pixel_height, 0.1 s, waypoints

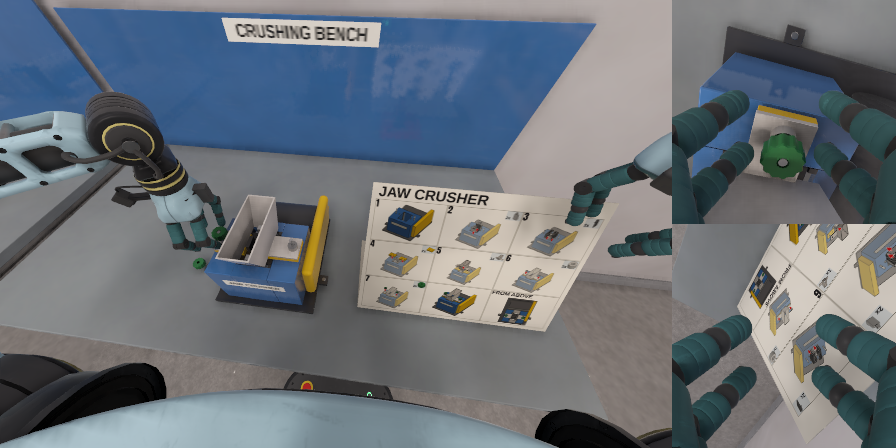R 355 236 174, 1 100 0, -42 0 91, 36, tips 19 -26 131, 19 26 131, -19 26 131, -19 -26 131. L -255 368 258, 0 100 1, -13 -1 99, 40, tips 19 28 131, 19 -28 131, -19 -28 131, -19 28 131. Camera 550, 0 80 61, 100 0 0

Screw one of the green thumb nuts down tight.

R607227314500500500501t500500501i500500500m500500500r500501500 L208235182500449500500i500500500m500500500r500500500
